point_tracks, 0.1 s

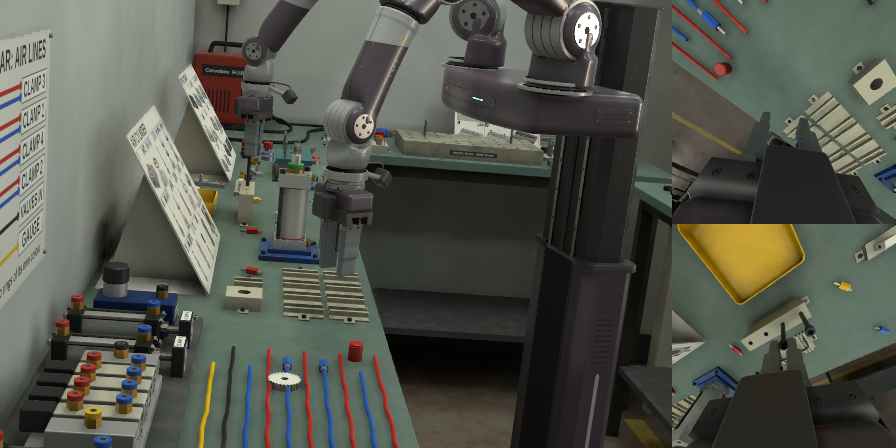R -188 -167 2380, -8 97 23, 30 -19 93, 12. L 2 62 1653, -9 97 23, -57 -24 79, 39. Base. Camera 543, 9 -97 -22
0: (255.3, 96.1, 2.352)
1: (249.0, 150.1, 2.365)
2: (254.4, 148.2, 2.395)
10: (343.0, 188.0, 1.626)
11: (325.5, 257.9, 1.676)
12: (347.0, 267.9, 1.630)
base: (0.000, 0.000, 0.000)

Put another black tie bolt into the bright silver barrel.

0: (255.9, 88.1, 2.348)
1: (250.6, 141.9, 2.366)
2: (254.0, 140.8, 2.385)
10: (342.9, 188.0, 1.626)
11: (325.3, 257.9, 1.677)
12: (346.8, 267.9, 1.631)
